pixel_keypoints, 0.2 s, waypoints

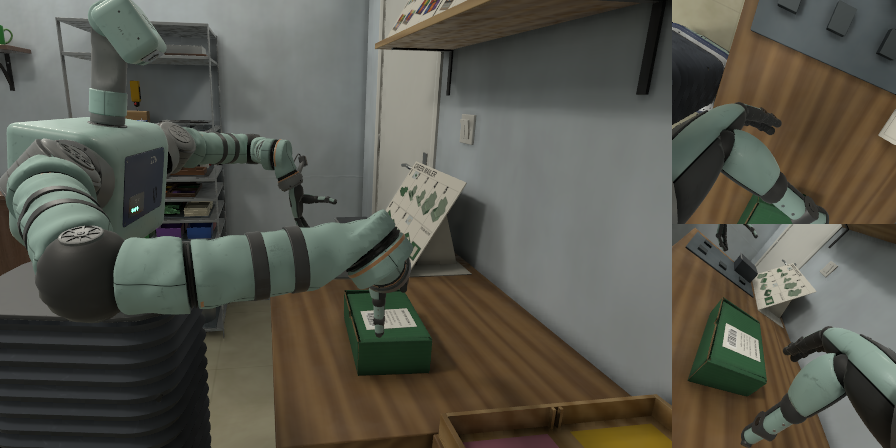R 79 123 682, 9 84 53, 36 -53 77, 81, tips 13 -10 103, 18 88 105, 4 90 105. L -28 -9 1156, 89 46 -4, 43 -85 -31, 81, tips 13 15 101, 18 -94 102, 3 -95 103. Camera 1276, 2 -96 -27

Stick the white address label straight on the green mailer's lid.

done
